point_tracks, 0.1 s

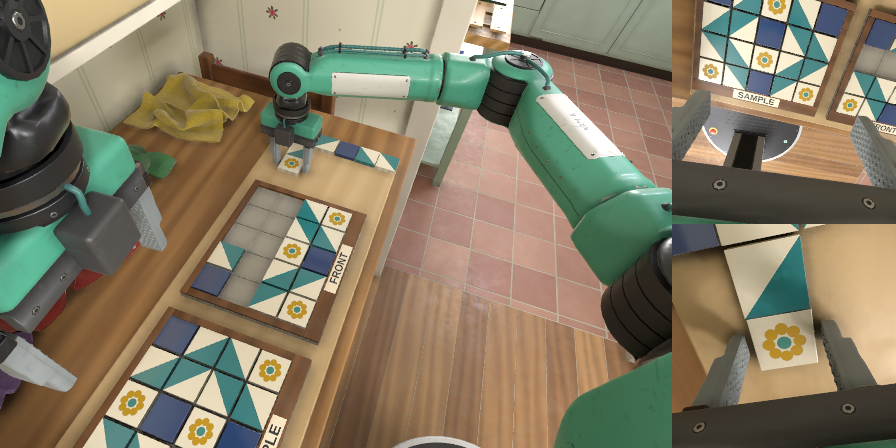R -95 -133 823, -9 62 78, 94 31 -13, 57. L -174 56 294, -9 62 78, 25 -74 62, 110. Base. Camera 1435, 9 -62 -78
0: (290.7, 113.2, 0.729)
1: (273.8, 155.6, 0.828)
2: (307.3, 166.0, 0.817)
10: (22.3, 187.5, 0.201)
11: (153.0, 231.9, 0.335)
12: (46.4, 381.7, 0.254)
base: (0.000, 0.000, 0.000)

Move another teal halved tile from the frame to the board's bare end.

0: (291.0, 111.2, 0.725)
1: (274.0, 153.9, 0.824)
2: (307.7, 164.4, 0.813)
10: (21.8, 188.1, 0.200)
11: (152.9, 232.2, 0.334)
12: (46.1, 382.4, 0.253)
